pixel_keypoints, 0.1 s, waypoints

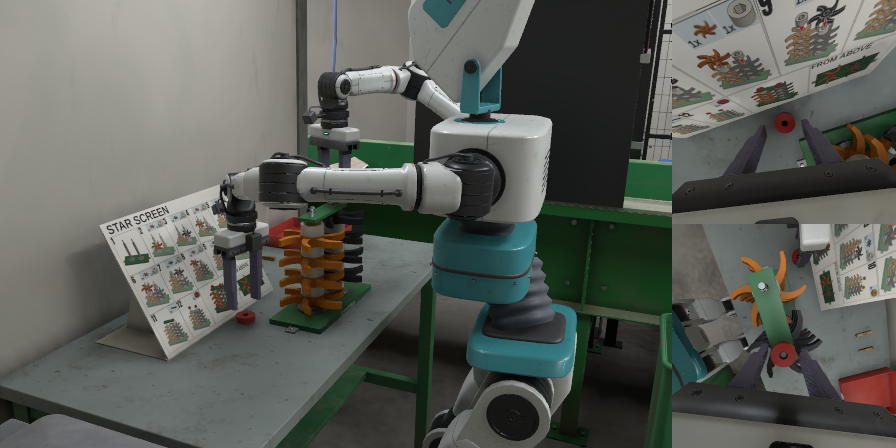R -5 -67 1580, 0 96 28, -65 -21 73, 58. L -207 168 1486, -1 96 28, 59 -22 78, 65. Base. Camera 630, 1 -96 -27

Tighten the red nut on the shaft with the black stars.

R497383500512459508482454492 L406534500421601500395619500 B501500500
